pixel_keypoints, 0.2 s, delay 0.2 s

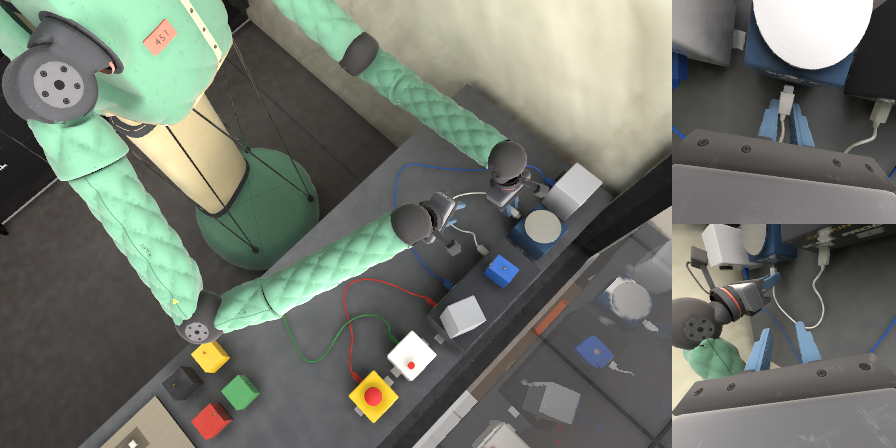R 284 -29 1205, 63 -14 76, -36 82 45, 33. L 458 -40 1331, 31 51 80, -72 68 -15, 16. Base. Camera 1336, -9 -31 -95

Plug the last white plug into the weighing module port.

R593491500 L671438499670481500675473498 B500500500
